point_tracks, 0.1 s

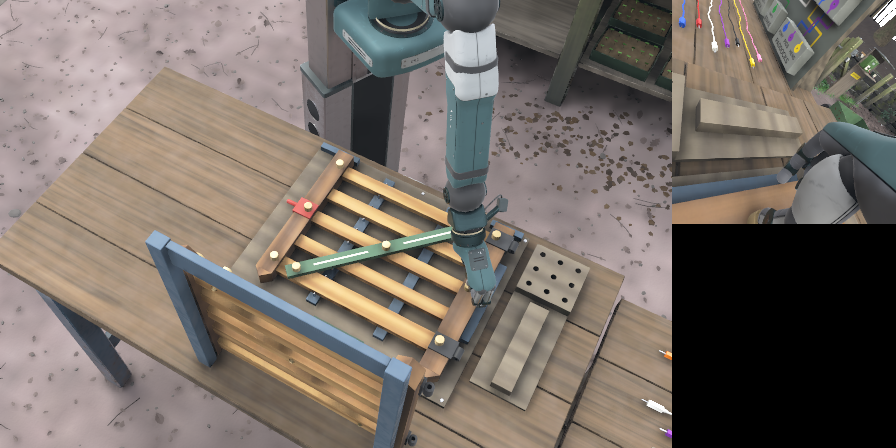R 282 138 1469, 0 52 86, 24 83 -50, 18, tips 14 25 124, 15 71 125, 7 43 74. Base. Camera 1397, 0 -53 -85
0: (484.1, 263.2, 1.366)
1: (470.7, 282.7, 1.479)
2: (476.9, 299.0, 1.460)
3: (0.014, 0.025, 0.124)
4: (0.015, 0.071, 0.125)
5: (0.007, 0.043, 0.074)
base: (0.000, 0.000, 0.000)

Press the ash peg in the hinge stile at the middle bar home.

0: (484.4, 259.4, 1.358)
1: (469.9, 277.3, 1.473)
2: (478.5, 299.5, 1.447)
3: (0.015, 0.013, 0.125)
4: (0.015, 0.077, 0.126)
5: (0.007, 0.044, 0.074)
